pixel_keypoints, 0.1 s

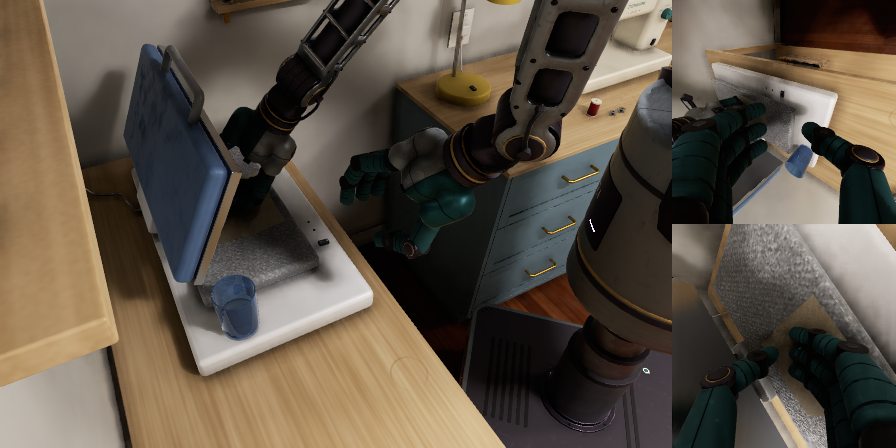R -252 -90 1143, -55 51 66, 81 53 26, 16, tips 0 -24 232, 37 21 235, 0 21 234, -37 20 235. L 72 -19 901, -48 30 82, 37 92 -12, 60, tips 0 46 232, 37 -42 235, 0 -43 234, -37 -43 234. Camera 1625, -1 -72 -69

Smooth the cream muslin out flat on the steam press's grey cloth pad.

R413392498383431498399446499t500500500i500502501m500501501r500501500 L578447500548515500529451500t500500500i500499500m500501500r500500500
